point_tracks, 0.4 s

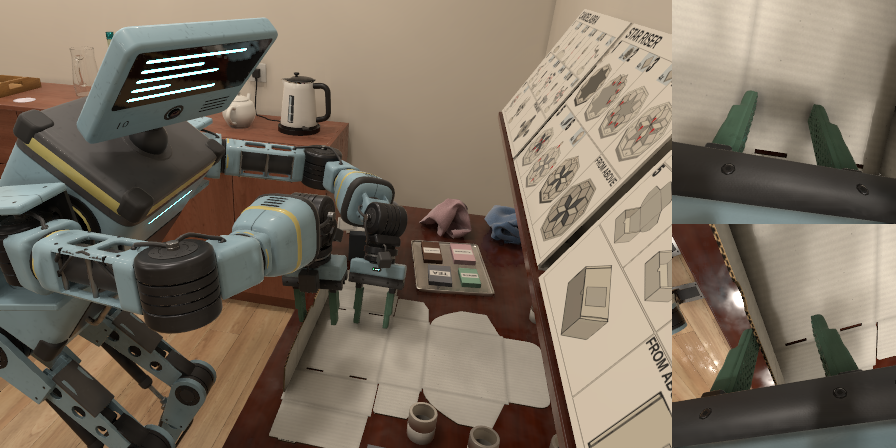R -33 172 1002, 6 91 41, 97 5 -25, 51. L 73 198 1104, -13 99 2, -97 -14 21, 50. Base. Camera 669, 4 -90 -43
0: (312.6, 258.2, 0.953)
1: (299.4, 312.9, 1.011)
2: (335.6, 316.4, 0.993)
10: (378.4, 261.2, 1.102)
11: (354.0, 315.7, 1.111)
12: (387.1, 321.6, 1.097)
base: (0.000, 0.000, 0.000)

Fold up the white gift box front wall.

0: (325.8, 264.0, 0.950)
1: (306.7, 316.6, 1.009)
2: (342.9, 323.0, 0.993)
10: (378.0, 262.9, 1.104)
11: (353.4, 317.1, 1.114)
12: (386.6, 323.1, 1.099)
